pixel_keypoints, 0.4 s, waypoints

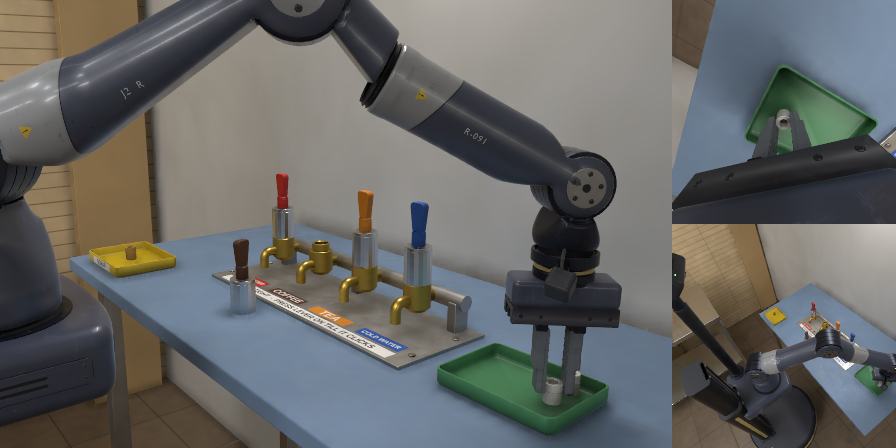R 243 174 715, -1 98 22, -100 -3 8, 20. Base. Camera 360, 0 -97 -22

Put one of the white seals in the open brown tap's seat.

R719536493726693494695691493 B500500500
